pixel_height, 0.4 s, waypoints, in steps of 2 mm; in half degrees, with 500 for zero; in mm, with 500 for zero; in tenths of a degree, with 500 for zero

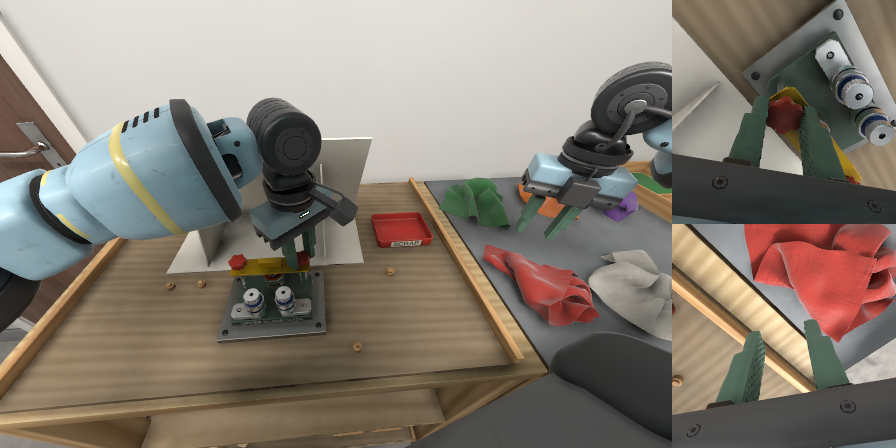R 354 286 313, 0 100 0, 90 0 -44, 34. L -60 316 273, 0 100 0, -70 0 -71, 26. Base. Camera 1289, 0 66 75, 100 0 0

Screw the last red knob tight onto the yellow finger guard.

R536227501 L300255486500513500474 B500500500
